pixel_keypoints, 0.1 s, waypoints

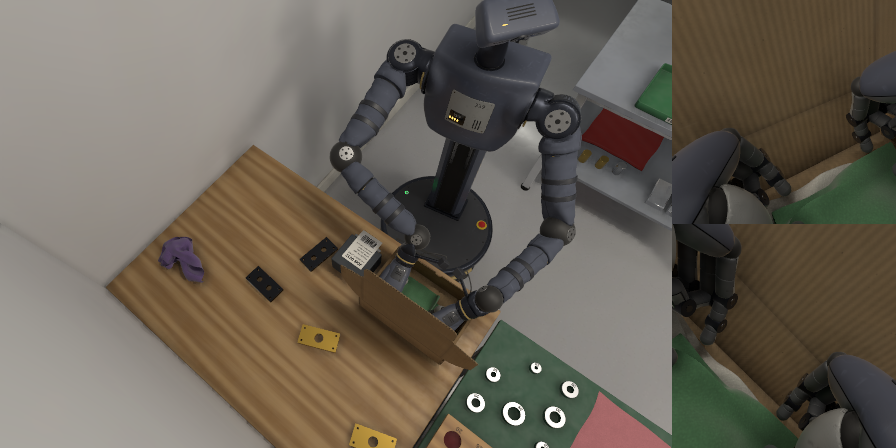R 167 227 1382, -15 58 80, -49 66 -57, 13, tips 15 27 124, 15 67 126, 7 44 74, -10 40 66, -22 39 60. L 252 288 1348, -42 23 88, 73 -49 48, 13, tips 15 -27 124, 15 -67 125, 6 -44 74, -10 -40 66, -21 -39 59. Base. Camera 1386, -5 -44 -89

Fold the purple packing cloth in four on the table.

R560581487552605486548614490t500500500i500500500m500500500r500500500l501500500 L610641485588637488579650485t500500500i500500500m500500500r500500499l500500500 B500500500
